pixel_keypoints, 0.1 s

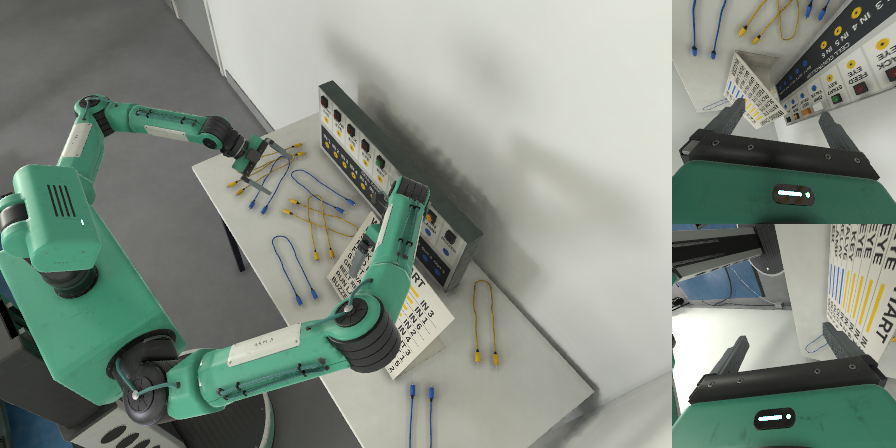R 86 107 1102, -35 81 48, 75 -6 65, 110. L -170 -146 1340, 77 50 41, 50 -86 10, 110. Base. Camera 2127, 0 -57 -82

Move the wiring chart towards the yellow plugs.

R555505500 L401400503444416516419467494
